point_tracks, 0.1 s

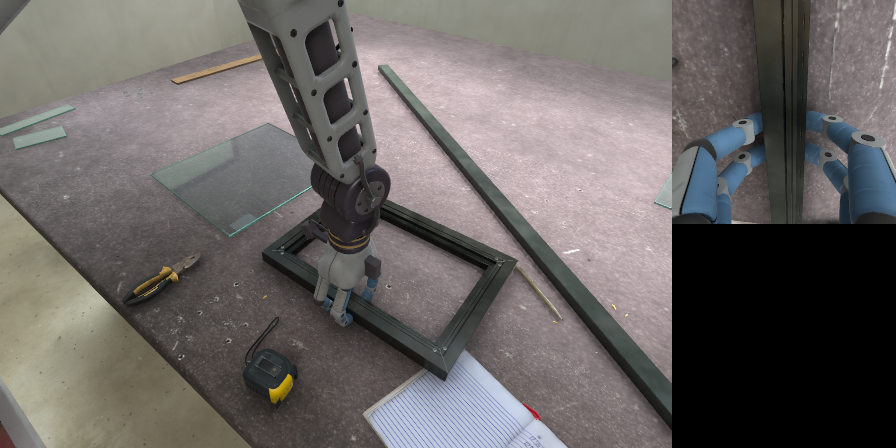R 20 131 657, 1 73 69, 62 -54 57, 33, tips 18 -24 146, 18 26 146, -18 26 146, -18 -24 146. Camera 549, 1 -75 -67
0: (347.7, 252.6, 0.575)
1: (336.9, 311.1, 0.642)
2: (356.1, 290.4, 0.672)
3: (0.018, -0.024, 0.146)
4: (0.018, 0.026, 0.146)
5: (-0.018, 0.026, 0.146)
6: (-0.018, -0.024, 0.146)

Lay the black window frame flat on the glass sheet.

0: (346.7, 253.2, 0.575)
1: (339.4, 308.1, 0.648)
2: (352.7, 293.7, 0.668)
3: (0.018, 0.006, 0.131)
4: (0.018, -0.017, 0.123)
5: (-0.018, -0.017, 0.123)
6: (-0.018, 0.015, 0.126)
